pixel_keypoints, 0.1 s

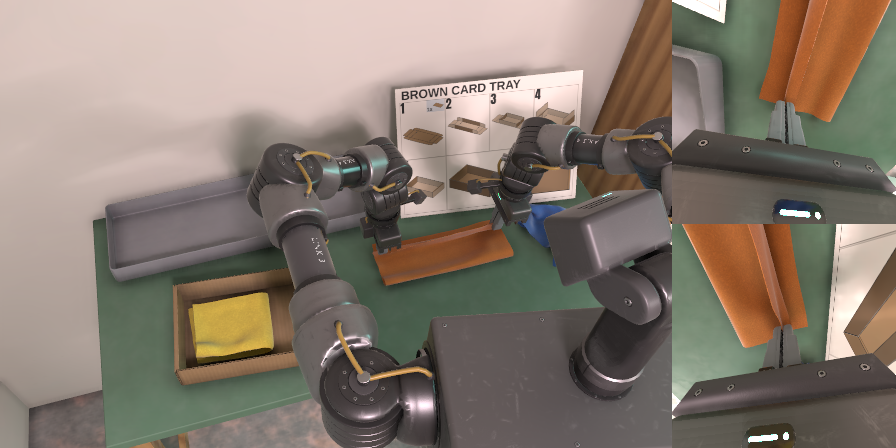R 359 -2 1457, -7 55 83, -26 -81 52, 2. L 100 51 1420, 4 55 84, 26 80 -54, 1. Base. Camera 1203, -2 -61 -79

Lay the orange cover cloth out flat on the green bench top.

R674450503659501504656493502 L545488503545538504543530502
